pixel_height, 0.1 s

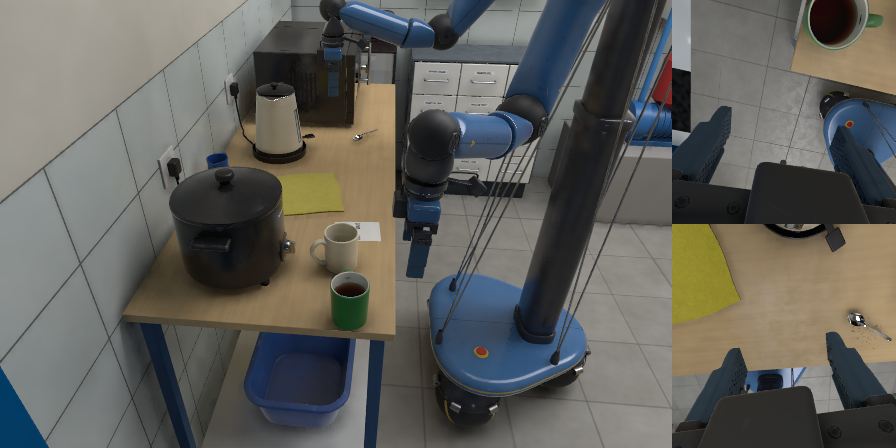R -8 512 1448, 0 100 0, -1 0 100, 76. L 136 537 681, -5 100 -1, 6 1 100, 94. Camera 1379, 0 57 82, 100 0 0

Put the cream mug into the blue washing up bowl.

R340090840500483500464 L400243827499494509500
